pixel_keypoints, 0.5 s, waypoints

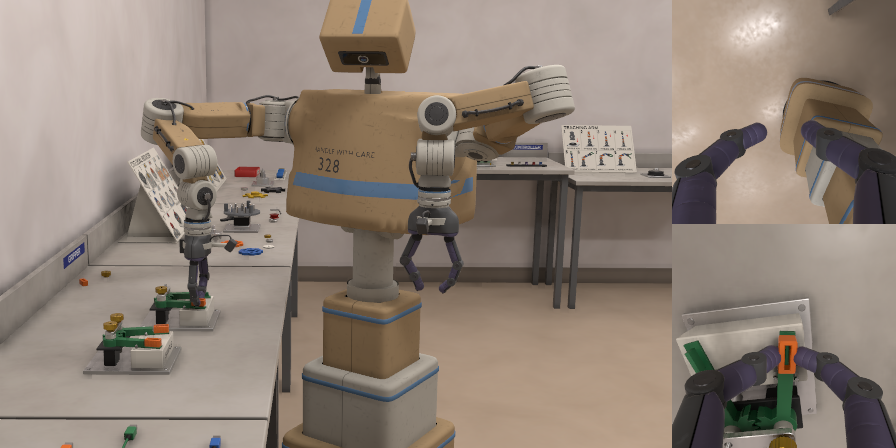R -306 165 1893, -1 98 20, -15 19 -97, 8, tips 0 -10 145, 0 14 146. L 176 111 1564, -1 98 20, -95 -7 32, 27, tips 0 22 146, 0 -22 146. Base. Camera 602, 1 -98 -20

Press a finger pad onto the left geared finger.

R362538501365614499362618503t500524486i500460474 L596493500580586501608590500t500501500i500500500 B500500500
